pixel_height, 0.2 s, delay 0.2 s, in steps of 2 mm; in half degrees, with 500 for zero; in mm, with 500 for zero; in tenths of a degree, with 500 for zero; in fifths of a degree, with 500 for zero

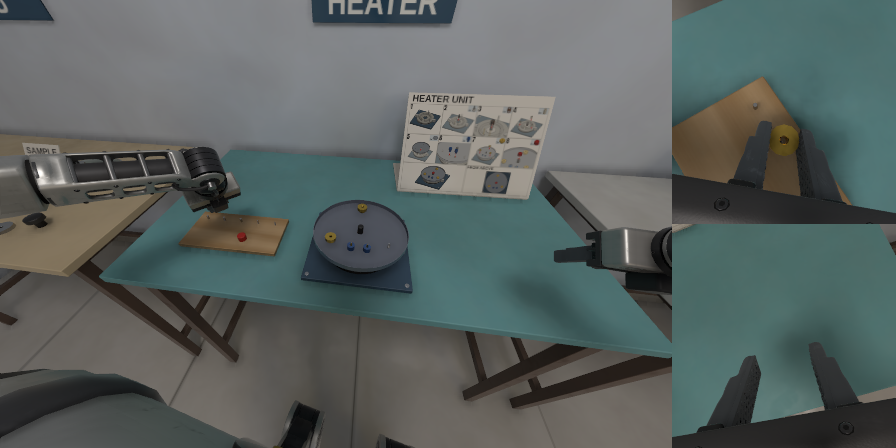R 405 298 224, 13 82 56, 97 0 -23, 45. L -319 385 469, -35 81 46, 80 0 60, 24. Base. Head 17 44. Camera 1254, 0 70 72, 100 0 0

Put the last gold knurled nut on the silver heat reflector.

R581258478500500500501 L244202450500530500476 B500500500
